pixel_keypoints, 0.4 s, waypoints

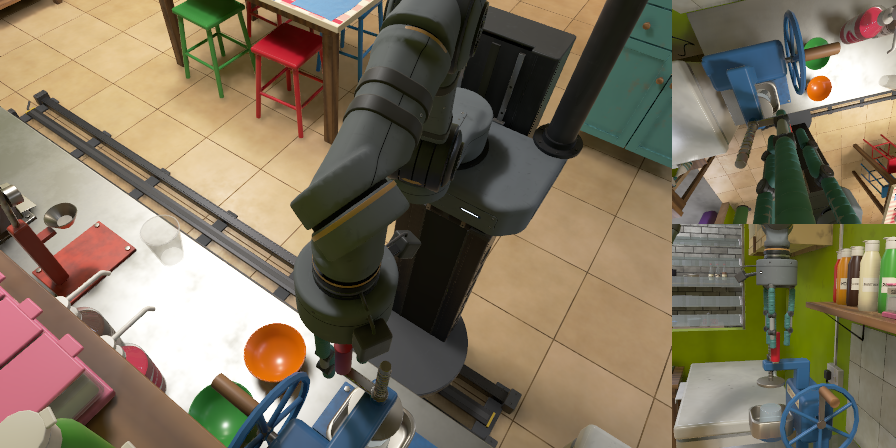R 7 162 627, -1 60 80, -99 -9 5, 39. Camera 1853, 1 -60 -80

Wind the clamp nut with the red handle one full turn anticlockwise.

R511570398537655414478646415
